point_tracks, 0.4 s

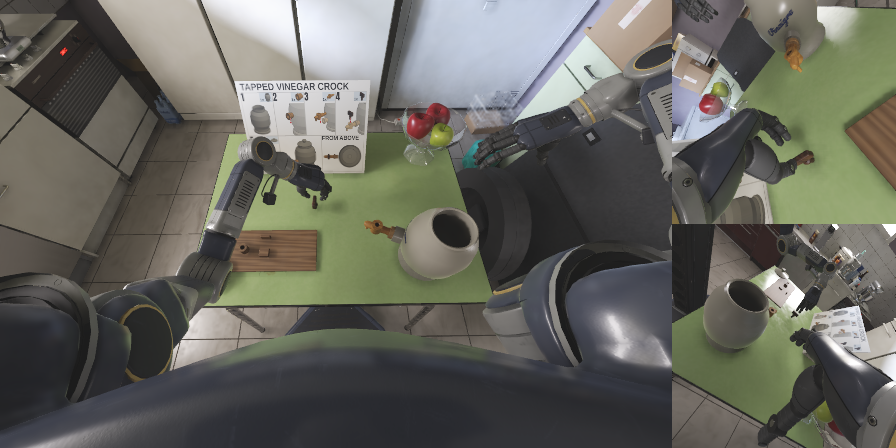R 424 -143 549, 0 44 90, -100 6 -3, 96, tips 15 -29 113, 21 123 113, 4 124 114, -12 124 111, -29 119 90. L -68 -91 717, 2 29 96, -100 -1 2, 30, tips 15 -25 124, 24 -70 125, 6 -70 125, -10 -40 65, -21 -39 59. Base. Camera 692, 0 -44 -90
0: (550.6, 123.8, 0.441)
1: (530.9, 163.4, 0.551)
2: (484.9, 165.9, 0.547)
3: (0.015, -0.029, 0.113)
4: (0.021, 0.123, 0.113)
5: (0.004, 0.124, 0.114)
6: (-0.012, 0.124, 0.111)
7: (-0.029, 0.119, 0.090)
10: (308.8, 175.9, 0.602)
11: (305.9, 194.4, 0.717)
12: (321.4, 194.4, 0.716)
13: (0.015, -0.025, 0.124)
14: (0.024, -0.070, 0.125)
15: (0.006, -0.070, 0.125)
16: (-0.010, -0.040, 0.065)
17: (-0.021, -0.039, 0.059)
base: (0.000, 0.000, 0.000)

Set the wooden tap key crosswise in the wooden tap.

0: (550.7, 123.9, 0.441)
1: (531.0, 163.5, 0.551)
2: (485.0, 165.9, 0.547)
7: (-0.029, 0.120, 0.089)
10: (306.4, 176.1, 0.607)
11: (303.8, 193.7, 0.723)
12: (319.0, 194.2, 0.722)
13: (0.015, -0.024, 0.124)
14: (0.024, -0.068, 0.125)
15: (0.006, -0.069, 0.125)
16: (-0.010, -0.040, 0.067)
